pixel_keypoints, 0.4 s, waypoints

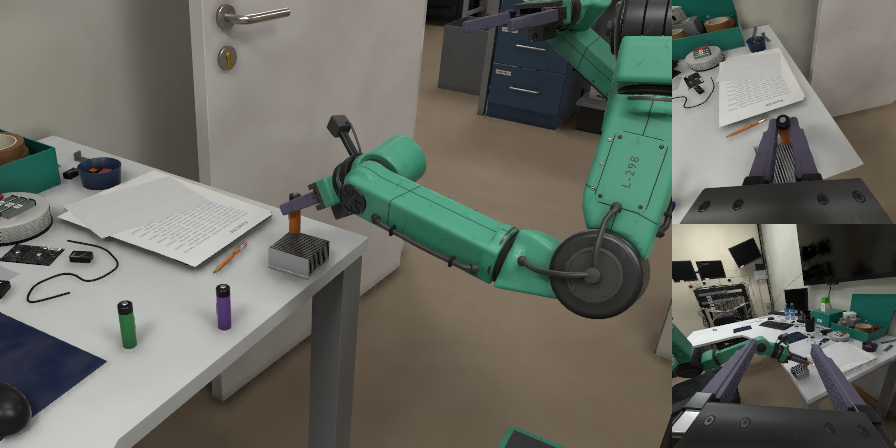R 239 -304 1035, -81 31 -50, -57 -20 80, 80. L -64 -28 1044, -61 20 77, 71 -30 64, 17. Camera 550, 4 -88 -47

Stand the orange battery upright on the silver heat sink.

R705185500679201500630205500 L504449503463474498453479508
